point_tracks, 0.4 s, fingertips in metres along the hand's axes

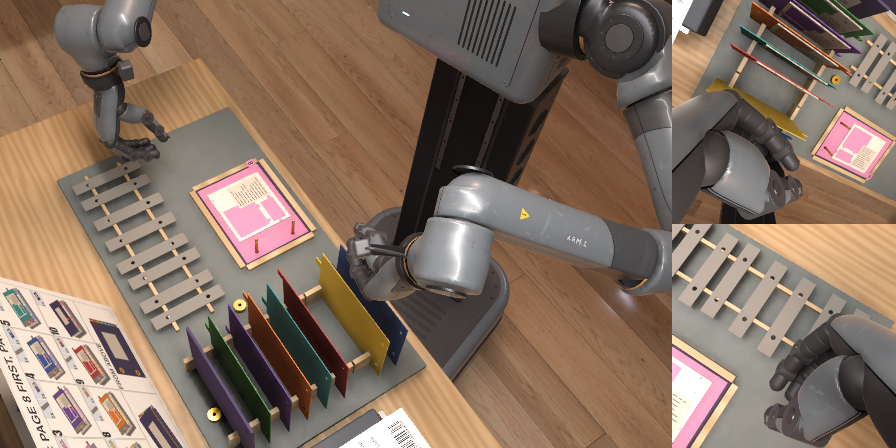R -300 -134 1265, 63 31 72, -60 78 20, 13, tips 16 32 124, 25 62 125, 6 62 124, -14 62 121. L 32 20 995, -32 -55 77, 11 -83 -54, 5, tips 17 -36 124, 24 -58 124, 6 -58 124, -14 -58 121. Camera 1091, 6 -56 -83
0: (92.5, 112.4, 1.179)
1: (159.8, 134.1, 1.262)
2: (148.8, 150.0, 1.268)
3 thumb: (0.016, 0.032, 0.124)
4 index: (0.025, 0.062, 0.125)
5 middle: (0.006, 0.062, 0.124)
6 ring: (-0.014, 0.062, 0.121)
10: (394.9, 295.5, 0.902)
11: (360.8, 230.6, 0.988)
12: (358.3, 246.6, 1.002)
13 thumb: (0.017, -0.036, 0.124)
14 index: (0.024, -0.058, 0.124)
15 middle: (0.006, -0.058, 0.124)
16 ring: (-0.014, -0.058, 0.121)

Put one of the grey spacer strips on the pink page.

0: (87.3, 111.0, 1.161)
1: (148.8, 132.1, 1.258)
2: (139.2, 149.5, 1.257)
3 thumb: (0.017, 0.032, 0.123)
5 middle: (0.006, 0.062, 0.125)
13 thumb: (0.017, -0.036, 0.123)
14 index: (0.024, -0.057, 0.124)
15 middle: (0.006, -0.058, 0.125)
